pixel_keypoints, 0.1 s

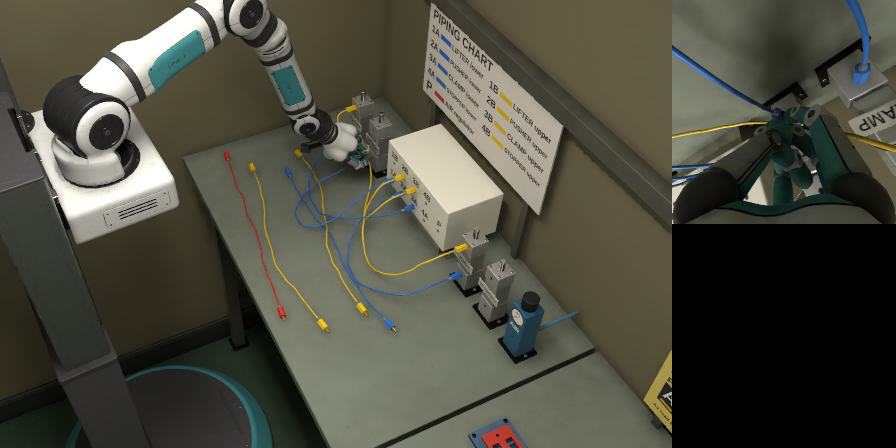R 69 -173 2005, 57 32 75, 69 -69 -23, 24, tips 0 32 90, 10 -1 145, -3 -11 124, 8 -14 107, -9 -1 145. Base. Camera 1398, 0 -68 -73

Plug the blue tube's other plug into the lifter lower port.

R501371501520410501534388500t500496510i488501493m491495487r504498487l514501491 B500500500
